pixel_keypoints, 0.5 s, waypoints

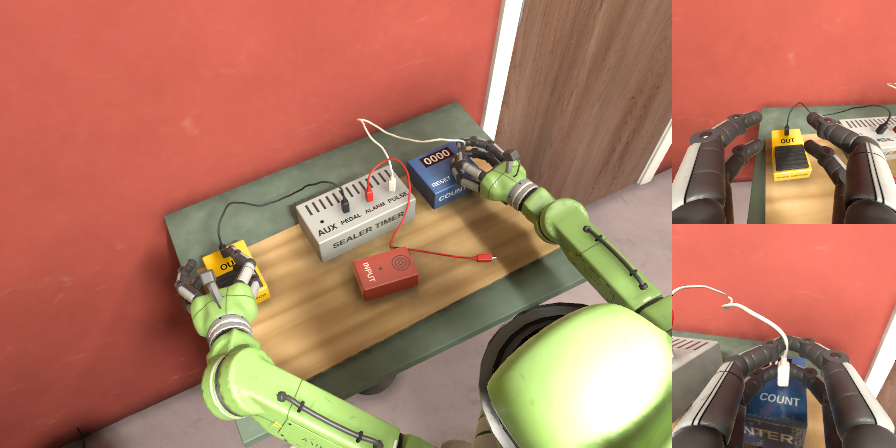R 260 -150 1158, -59 -58 56, 79 -55 26, 0, tips 19 0 146, 18 6 146, -18 11 146, -18 -12 145. L -194 71 900, -30 -51 81, 94 -32 15, 49, tips 18 33 147, 18 -32 147, -18 -33 147, -18 32 147. Base. Camera 956, -8 -60 -80

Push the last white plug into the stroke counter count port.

R666444509620402509626395509t499527481i500460471m500462474r500538475 L391637501401553501358576499t500500500i500500500m500500500r500500500 B500500500
